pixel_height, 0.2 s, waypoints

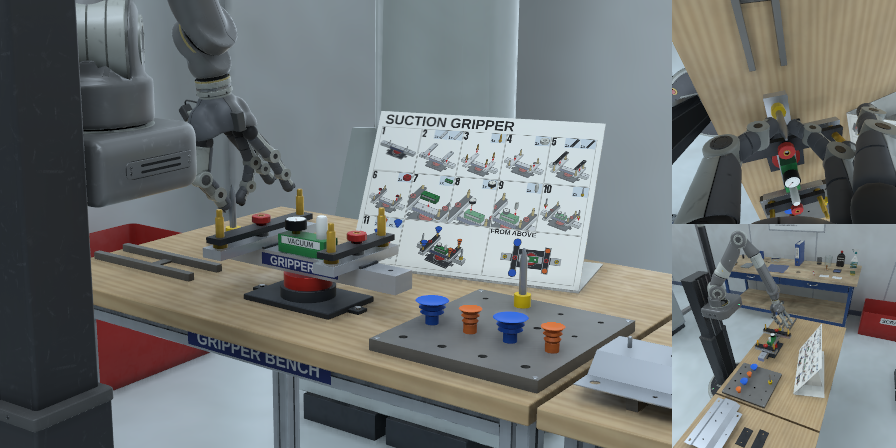R -179 398 1861, 12 99 10, 75 -16 64, 11, tips 0 -19 176, 30 102 174, 0 15 178, -30 97 176. Base. Camera 555, 0 24 97, 100 1 0

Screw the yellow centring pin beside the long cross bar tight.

R231194156500456501517t500487499i500511493m500512499r500513492 B500500500
